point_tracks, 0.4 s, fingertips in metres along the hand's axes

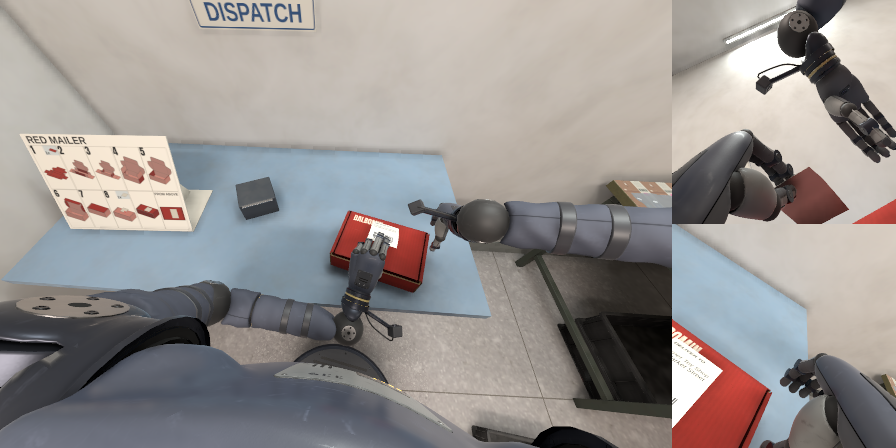R 258 27 585, -1 59 81, 33 -76 56, 66, tips 15 7 124, 21 87 126, 4 87 125, -12 88 122, -28 90 109. L 116 42 567, 36 -63 69, -7 72 69, 0, tips 15 -41 124, 23 -52 125, 6 -52 125, -10 -43 56, -22 -42 51. Base. Camera 1439, 0 -57 -82
0: (453.7, 202.8, 0.488)
1: (432.3, 246.7, 0.561)
2: (435.1, 220.8, 0.609)
3 thumb: (0.015, 0.007, 0.124)
4 index: (0.021, 0.087, 0.126)
5 middle: (0.004, 0.087, 0.125)
6 ring: (-0.012, 0.088, 0.122)
7 little: (-0.028, 0.090, 0.109)
10: (369.1, 277.5, 0.484)
11: (380.2, 242.4, 0.574)
12: (381.9, 237.1, 0.560)
13 thumb: (0.015, -0.041, 0.124)
14 index: (0.023, -0.052, 0.125)
15 middle: (0.006, -0.052, 0.125)
16 ring: (-0.010, -0.043, 0.056)
17 little: (-0.022, -0.042, 0.051)
base: (0.000, 0.000, 0.000)

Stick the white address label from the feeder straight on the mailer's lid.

0: (453.7, 202.9, 0.488)
1: (432.3, 246.8, 0.561)
2: (435.0, 220.8, 0.609)
3 thumb: (0.015, 0.006, 0.124)
6 ring: (-0.012, 0.087, 0.122)
10: (368.6, 277.2, 0.492)
11: (380.0, 242.9, 0.582)
12: (381.7, 237.7, 0.569)
13 thumb: (0.015, -0.052, 0.120)
14 index: (0.022, -0.046, 0.123)
15 middle: (0.005, -0.046, 0.121)
16 ring: (-0.011, -0.043, 0.056)
17 little: (-0.021, -0.042, 0.051)
